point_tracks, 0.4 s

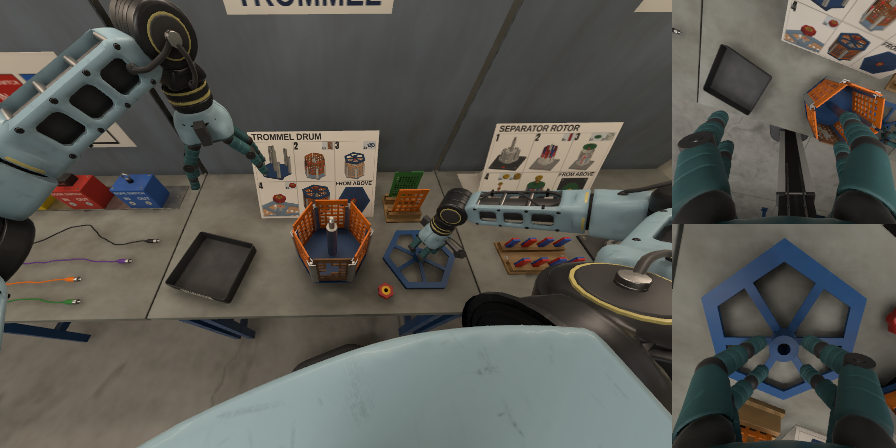R 276 82 702, 0 55 83, -85 43 -29, 36, tips 19 -26 131, 19 26 131, -19 26 131, -19 -26 131. L -217 -109 453, 0 56 83, 94 -27 18, 112, tips 19 66 131, 19 -66 131, -19 -66 131, -19 66 131. Base. Camera 693, 0 -55 -83
0: (437.9, 229.0, 0.602)
1: (429.6, 245.1, 0.710)
2: (416.4, 253.4, 0.694)
3: (0.019, -0.026, 0.131)
4: (0.019, 0.026, 0.131)
5: (-0.019, 0.026, 0.131)
6: (-0.019, -0.026, 0.131)
10: (197.7, 111.3, 0.353)
11: (260.6, 161.7, 0.465)
12: (193.3, 176.6, 0.441)
13: (0.019, 0.066, 0.131)
14: (0.019, -0.066, 0.131)
15: (-0.019, -0.066, 0.131)
16: (-0.019, 0.066, 0.131)
base: (0.000, 0.000, 0.000)

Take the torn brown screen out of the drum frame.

0: (440.2, 224.8, 0.588)
1: (431.4, 242.0, 0.696)
2: (418.1, 250.4, 0.680)
10: (197.6, 111.3, 0.353)
11: (260.6, 161.7, 0.465)
12: (193.3, 176.6, 0.441)
